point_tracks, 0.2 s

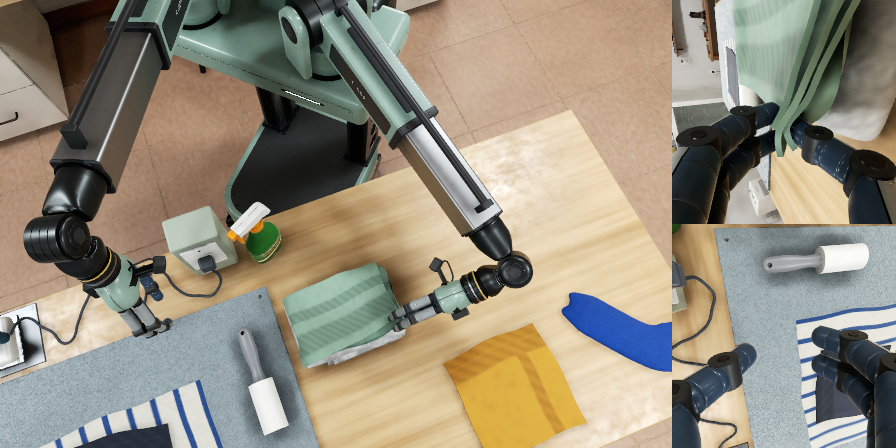R -304 145 863, 24 52 82, 29 77 -57, 40, tips 0 -29 146, 12 28 146, -12 28 146. L 130 195 1021, -82 46 33, 44 15 89, 3, tips 0 11 146, 12 -11 148, -12 -8 148. Camera 2008, -2 -34 -94
0: (114.2, 278.1, 0.765)
1: (155.1, 293.3, 0.880)
2: (158.3, 323.8, 0.846)
3: (0.000, -0.029, 0.146)
4: (0.012, 0.028, 0.146)
5: (-0.012, 0.028, 0.146)
10: (453.2, 295.6, 0.981)
11: (401.3, 319.9, 1.031)
12: (397.6, 320.1, 1.011)
13: (0.000, 0.011, 0.146)
14: (0.012, -0.011, 0.148)
15: (-0.012, -0.008, 0.148)

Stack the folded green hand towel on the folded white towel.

0: (114.1, 278.0, 0.765)
1: (155.0, 293.3, 0.880)
2: (158.2, 323.7, 0.846)
10: (448.6, 296.3, 0.962)
11: (400.5, 319.7, 1.028)
12: (395.7, 320.6, 1.012)
13: (0.000, -0.005, 0.139)
14: (0.012, 0.004, 0.142)
15: (-0.012, 0.006, 0.142)
